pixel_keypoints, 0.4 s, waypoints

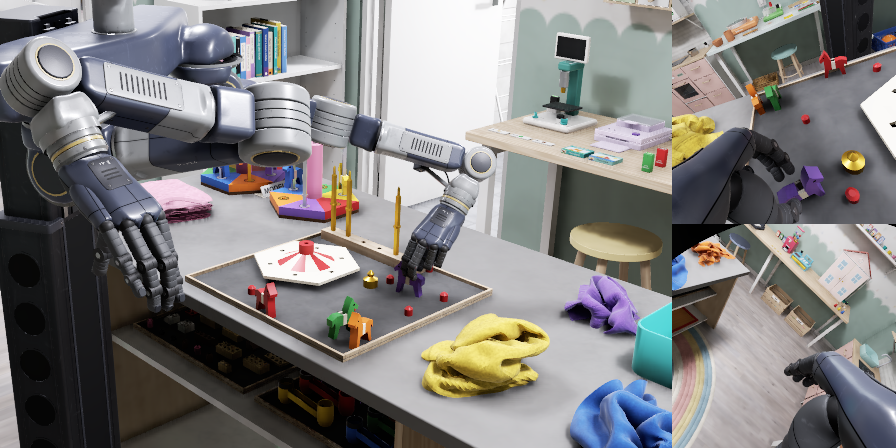R -216 60 1053, -1 94 35, 79 22 -57, 96, tips 15 -12 123, 21 106 124, 4 106 125, -13 107 122, -28 104 102. L 156 88 1918, -24 85 46, 51 -29 81, 26, tips 15 -26 124, 24 -67 125, 6 -67 125, -10 -40 66, -22 -39 59. Base. Camera 816, 2 -94 -35

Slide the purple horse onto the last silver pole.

R293424500 L594499503581573500574580506t500494500i500509500m500509500r500500499l500500499 B500500500
